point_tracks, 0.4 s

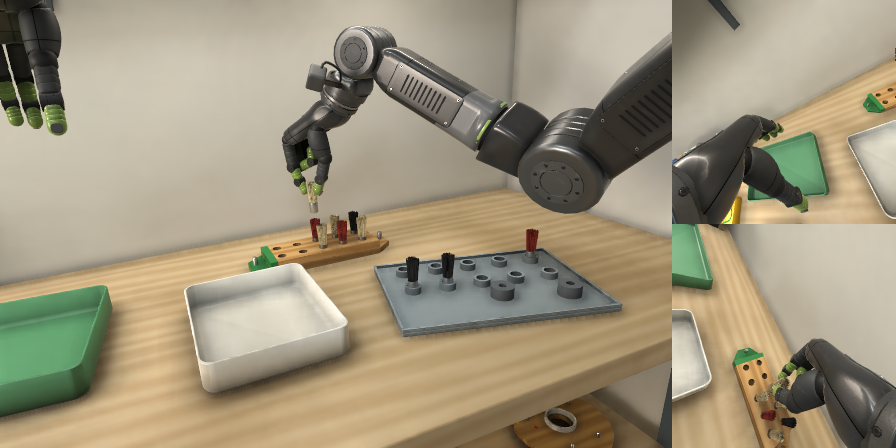R -41 -61 751, 7 94 33, -85 -11 51, 3, tips 15 34 124, 16 58 125, 7 45 62, -10 42 56, -22 42 51. L -276 -103 451, 7 94 33, 56 24 -79, 96, tips 15 12 123, 21 -106 124, 4 -106 125, -13 -107 122, -28 -104 102. Camera 322, -7 -94 -33
0: (302.3, 109.2, 0.712)
1: (315.2, 185.9, 0.745)
2: (303.5, 184.8, 0.757)
3: (0.015, 0.034, 0.124)
4: (0.016, 0.058, 0.125)
5: (0.007, 0.045, 0.062)
6: (-0.010, 0.042, 0.056)
7: (-0.022, 0.042, 0.051)
10: (12.3, -22.1, 0.411)
11: (54.7, 120.4, 0.405)
12: (44.9, 113.1, 0.497)
13: (0.015, 0.012, 0.123)
14: (0.021, -0.106, 0.124)
15: (0.004, -0.106, 0.125)
16: (-0.013, -0.107, 0.122)
17: (-0.028, -0.104, 0.102)

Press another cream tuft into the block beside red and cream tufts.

0: (283.7, 127.6, 0.743)
1: (296.3, 200.1, 0.779)
2: (286.1, 199.4, 0.787)
3: (0.017, 0.053, 0.117)
4: (0.019, 0.039, 0.118)
6: (-0.011, 0.042, 0.057)
7: (-0.022, 0.042, 0.050)
10: (12.5, -22.1, 0.411)
11: (54.6, 120.4, 0.405)
12: (45.0, 113.1, 0.497)
